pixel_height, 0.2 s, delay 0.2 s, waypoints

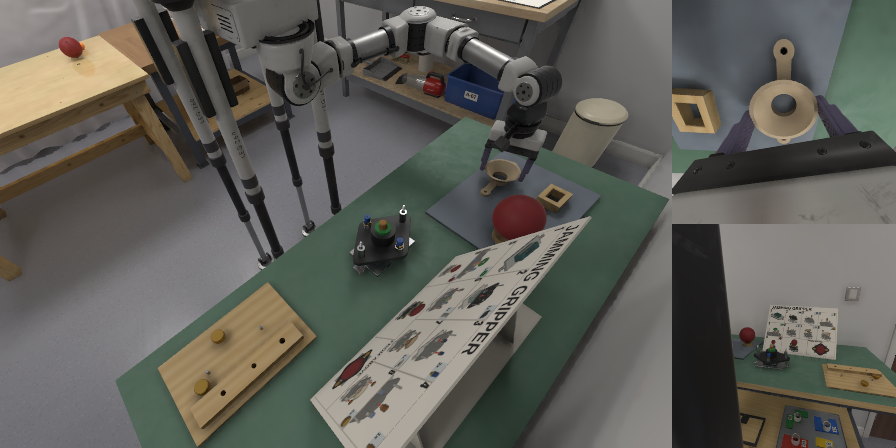R 377 577 621, 1 100 1, -84 0 54, 83. Base. Camera 618, -7 77 63, 100 9 0

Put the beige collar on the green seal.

R491164088500500500493 B500500500
